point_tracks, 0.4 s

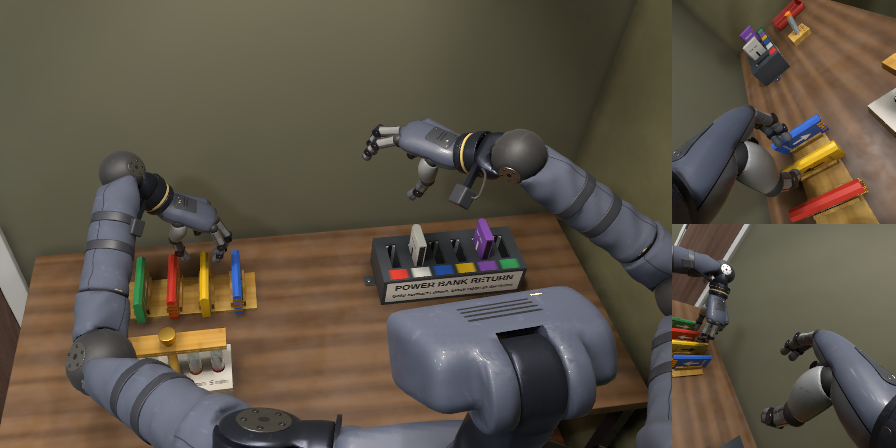R 90 -82 1053, -39 38 84, -71 -71 0, 78, tips 15 0 124, 24 93 125, 6 93 125, -10 40 66, -22 39 60. L -247 55 1217, -4 70 71, -99 8 -13, 39, tips 15 -19 124, 24 -73 126, 6 -74 125, -10 -40 66, -21 -39 59. Camera 1039, 4 -70 -72
0: (429.7, 133.8, 0.952)
1: (413.3, 193.1, 1.053)
2: (369.7, 149.5, 1.053)
3: (0.015, 0.000, 0.124)
4: (0.024, 0.093, 0.125)
5: (0.006, 0.093, 0.125)
6: (-0.010, 0.040, 0.066)
7: (-0.022, 0.039, 0.060)
10: (192.5, 206.3, 1.132)
11: (183.7, 254.7, 1.213)
12: (216.5, 251.8, 1.221)
13: (0.015, -0.019, 0.124)
14: (0.024, -0.073, 0.126)
15: (0.006, -0.074, 0.125)
16: (-0.010, -0.040, 0.066)
17: (-0.021, -0.039, 0.059)

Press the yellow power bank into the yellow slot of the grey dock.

0: (429.7, 128.4, 0.959)
1: (410.1, 184.9, 1.063)
2: (365.4, 143.1, 1.053)
5: (0.007, 0.093, 0.125)
7: (-0.021, 0.039, 0.060)
10: (194.1, 213.7, 1.146)
11: (185.2, 260.7, 1.228)
12: (217.8, 258.3, 1.235)
13: (0.015, -0.020, 0.124)
17: (-0.021, -0.039, 0.060)
